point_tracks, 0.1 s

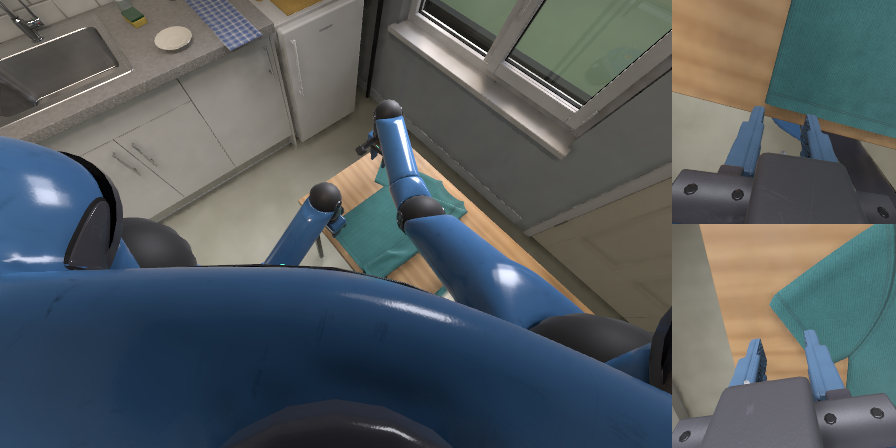R 158 -234 878, 7 30 95, 69 67 -26, 40. L -17 13 780, 3 33 94, 69 67 -26, 39. Base. Camera 1620, 0 -36 -93
0: (382.3, 137.6, 0.763)
1: (372.4, 153.6, 0.886)
2: (384.7, 163.6, 0.870)
10: (327.4, 213.4, 0.667)
11: (336.1, 233.3, 0.773)
12: (323.5, 221.0, 0.788)
base: (0.000, 0.000, 0.000)

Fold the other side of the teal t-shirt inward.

0: (389.5, 138.6, 0.771)
1: (378.1, 154.9, 0.892)
2: (390.0, 165.2, 0.876)
10: (331.6, 212.1, 0.677)
11: (338.4, 232.1, 0.783)
12: (327.4, 220.6, 0.797)
